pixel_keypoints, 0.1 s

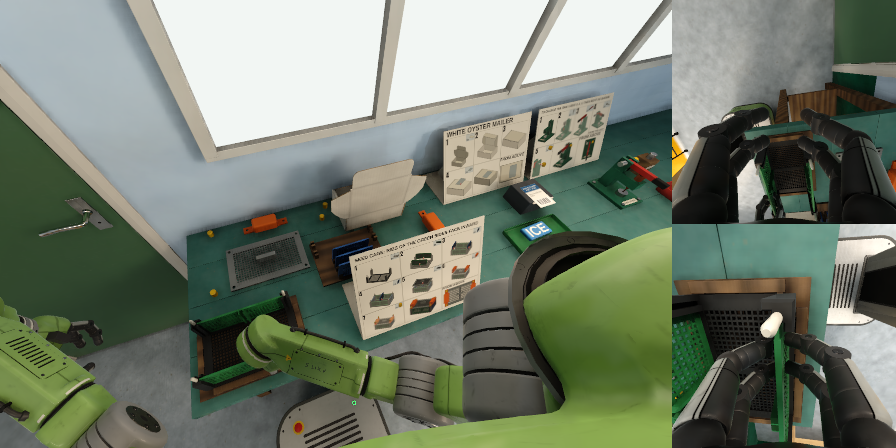R -156 356 740, -5 51 86, 34 81 -47, 0, tips 19 -7 146, 18 6 145, -18 6 144, -18 -7 145. L -554 287 592, 0 60 80, -16 -79 59, 34, tips 19 25 147, 18 -25 147, -18 -25 147, -18 25 147. Base. Head -20 53. Camera 1679, 0 -60 -80

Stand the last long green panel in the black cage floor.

R436685505442687504444698504t500524486i500469481m500471483r500531480 L200673500254672503243716497t500501500i500500500m500499499r500501500 B500500500
